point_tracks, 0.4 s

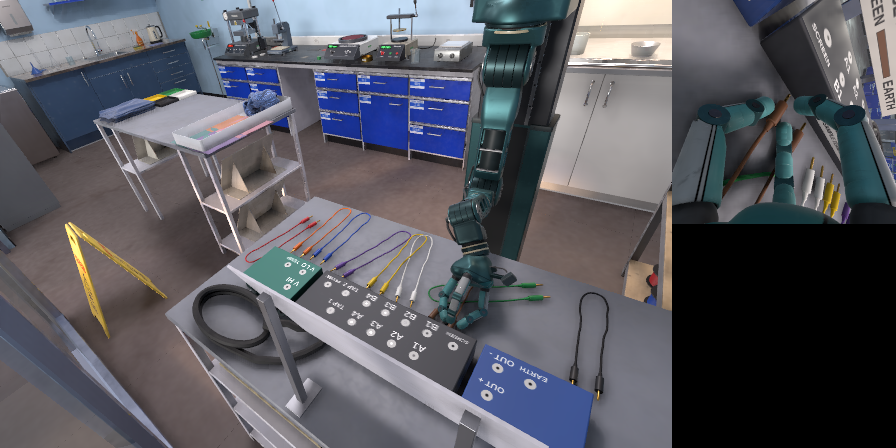R 264 213 766, -46 87 -17, -89 -45 7, 24, tips 0 -21 152, 18 10 153, -18 10 153. Base. Camera 1503, -12 -79 -60
0: (472.8, 269.7, 0.786)
1: (461.1, 322.0, 0.765)
2: (443.2, 312.7, 0.768)
3: (0.000, -0.021, 0.152)
4: (0.018, 0.010, 0.153)
5: (-0.018, 0.010, 0.153)
base: (0.000, 0.000, 0.000)

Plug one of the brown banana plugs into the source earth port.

0: (472.7, 270.4, 0.788)
1: (461.1, 322.6, 0.766)
2: (443.1, 313.3, 0.769)
4: (0.018, 0.011, 0.153)
5: (-0.018, 0.011, 0.153)
